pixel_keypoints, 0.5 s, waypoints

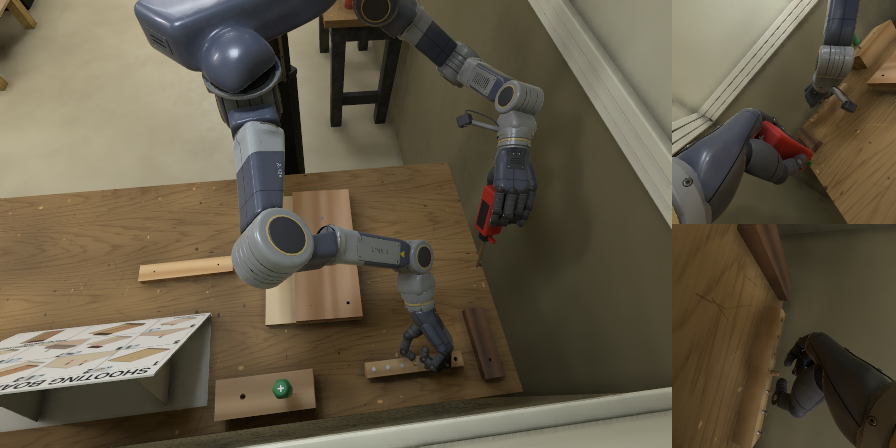R 169 295 717, -39 89 25, 88 44 -20, 10, tips 17 29 107, 18 65 107, 6 43 74, -10 40 66, -21 39 60. L 335 -20 734, 1 81 58, 20 -57 80, 30, tips 34 -24 123, 20 -73 126, 4 -66 124, -12 -62 121, -27 -85 110. Base. Camera 819, 2 -46 -89

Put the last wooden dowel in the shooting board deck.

R604642516573706514583716516t501500499i500499500m500500500r500500500l500500500 L671406499655477491657492507t492460483i500529491m501512495r500500500l500500500 B500500500
